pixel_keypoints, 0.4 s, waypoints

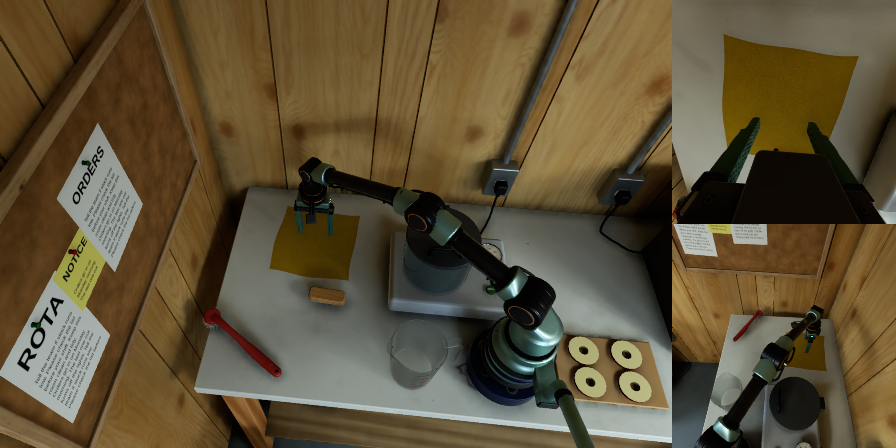R -55 15 1285, 1 60 80, 99 9 -8, 70. Camera 1112, 1 -59 -81

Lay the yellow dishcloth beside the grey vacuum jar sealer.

R477476525463512524494518523
